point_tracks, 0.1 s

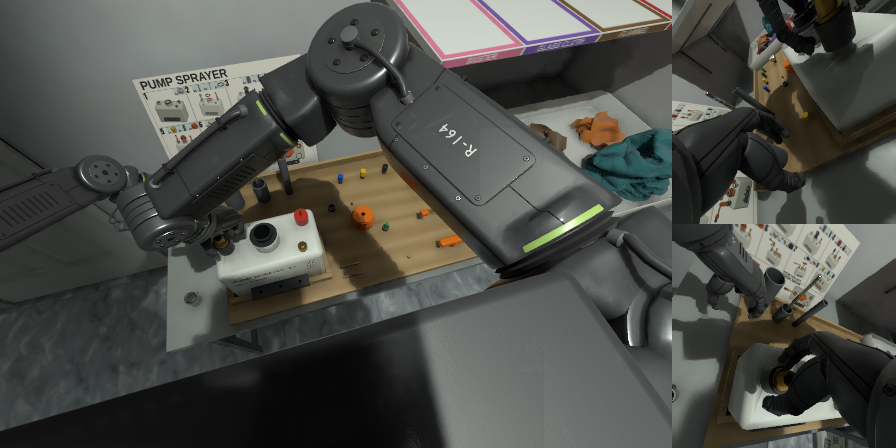R -221 35 535, -6 67 74, 24 -71 66, 47, tips 13 9 104, 20 68 105, 5 68 105, -9 35 50, -19 33 46. L -320 -20 639, 0 48 88, -90 38 -21, 49, tips 12 -8 104, 20 -69 105, 5 -70 105, -8 -34 55, -18 -33 50. Base. Head -15 61. Camera 682, 0 -48 -88
0: (204.6, 195.8, 0.446)
1: (213.5, 254.3, 0.513)
2: (230.9, 228.7, 0.557)
3: (0.013, 0.009, 0.104)
4: (0.020, 0.068, 0.105)
5: (0.005, 0.068, 0.105)
6: (-0.009, 0.035, 0.050)
7: (-0.019, 0.033, 0.046)
10: (171.9, 183.3, 0.533)
11: (183.9, 219.8, 0.632)
12: (213.4, 208.9, 0.646)
13: (0.012, -0.008, 0.104)
14: (0.020, -0.069, 0.105)
15: (0.005, -0.070, 0.105)
16: (-0.008, -0.034, 0.055)
17: (-0.018, -0.033, 0.050)
base: (0.000, 0.000, 0.000)
head: (-0.264, 1.068)

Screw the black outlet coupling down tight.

0: (202.5, 195.1, 0.447)
1: (214.7, 254.7, 0.512)
2: (229.0, 228.6, 0.557)
5: (0.006, 0.068, 0.105)
6: (-0.009, 0.034, 0.053)
7: (-0.017, 0.033, 0.047)
10: (172.1, 183.2, 0.533)
11: (184.0, 219.8, 0.631)
12: (213.6, 208.9, 0.646)
14: (0.020, -0.070, 0.105)
16: (-0.009, -0.034, 0.055)
17: (-0.017, -0.033, 0.049)
